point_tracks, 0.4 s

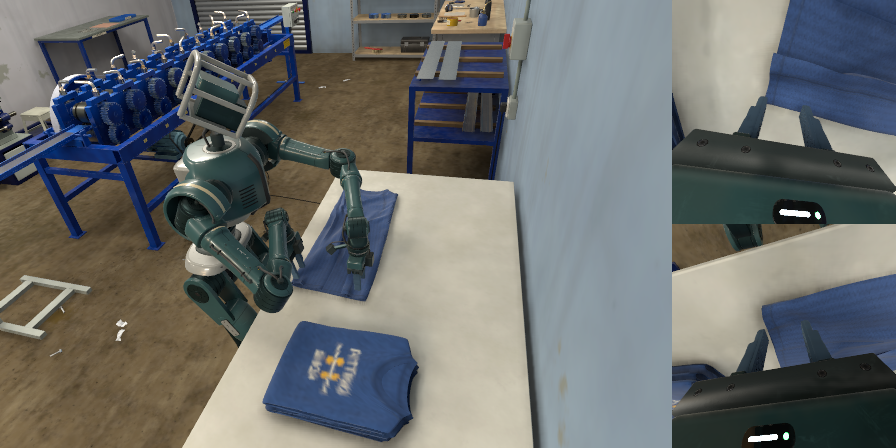R -125 154 1460, 29 82 50, 27 -57 78, 47. L 76 181 1385, 7 82 57, 27 -57 78, 46. Base. Camera 1817, -7 -81 -58
0: (285.5, 240.4, 1.400)
1: (294.4, 275.4, 1.434)
2: (301.1, 262.5, 1.485)
10: (357.5, 250.3, 1.317)
11: (361.2, 272.9, 1.411)
12: (356.5, 286.8, 1.360)
base: (0.000, 0.000, 0.000)

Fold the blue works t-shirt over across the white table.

0: (285.9, 246.7, 1.416)
1: (295.1, 281.1, 1.449)
2: (301.7, 268.1, 1.501)
10: (357.3, 258.7, 1.330)
11: (361.0, 280.6, 1.425)
12: (356.4, 294.5, 1.373)
